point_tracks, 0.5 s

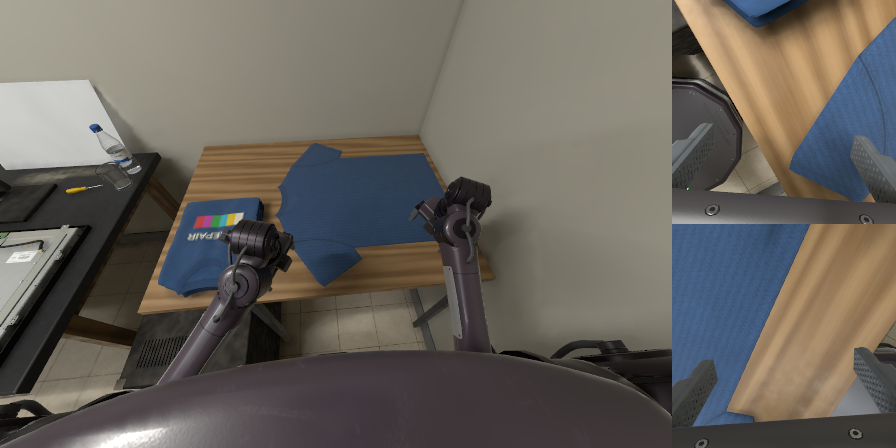R 265 26 652, -2 40 92, 58 75 -31, 110. L -149 112 590, -2 40 92, 42 -83 38, 110. Base. Head -5 54. Camera 691, 0 -59 -81
0: (445.6, 214.0, 0.542)
1: (410.7, 215.5, 0.672)
2: (442.4, 249.7, 0.631)
10: (267.0, 252.5, 0.480)
11: (290.7, 244.1, 0.614)
12: (265.4, 288.5, 0.566)
base: (0.000, 0.000, 0.000)
head: (-0.088, 0.943)

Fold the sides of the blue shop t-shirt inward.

0: (446.1, 214.1, 0.543)
1: (411.1, 215.6, 0.673)
2: (442.8, 249.7, 0.632)
10: (267.7, 252.4, 0.480)
11: (291.2, 244.0, 0.614)
12: (266.0, 288.4, 0.566)
base: (0.002, -0.089, 0.004)
